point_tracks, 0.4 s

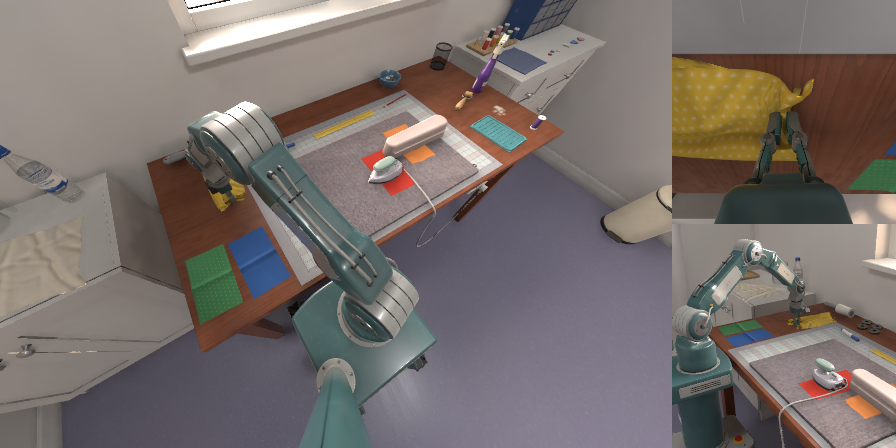R -368 -90 795, 0 48 88, 57 72 -39, 5. Base. Camera 665, 0 -48 -87
0: (215.8, 174.8, 0.690)
1: (230.0, 195.1, 0.800)
2: (232.8, 199.9, 0.790)
base: (0.000, 0.000, 0.000)

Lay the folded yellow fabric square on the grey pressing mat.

0: (207.6, 160.8, 0.659)
1: (223.8, 184.1, 0.769)
2: (226.2, 188.8, 0.759)
